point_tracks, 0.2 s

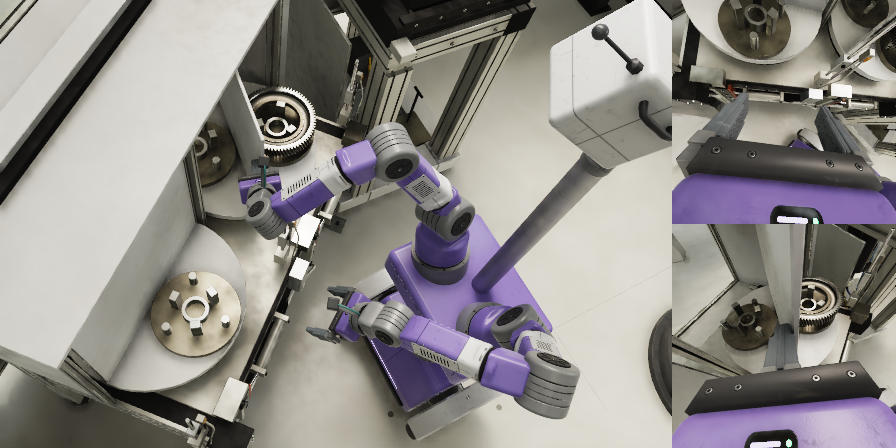R -194 -140 1469, -20 -58 79, 98 -17 12, 0. L -27 198 1365, -63 0 78, 45 -82 37, 94. Camera 2221, 12 -44 -89
0: (260.6, 192.1, 1.374)
1: (251.2, 166.2, 1.467)
2: (259.4, 164.9, 1.470)
10: (358.0, 316.7, 1.272)
11: (334.4, 288.9, 1.386)
12: (311.4, 332.7, 1.344)

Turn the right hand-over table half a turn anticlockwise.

0: (264.4, 190.6, 1.376)
1: (255.5, 164.9, 1.471)
2: (265.7, 163.5, 1.473)
10: (359.1, 316.3, 1.271)
11: (335.3, 288.6, 1.385)
12: (312.4, 332.4, 1.344)
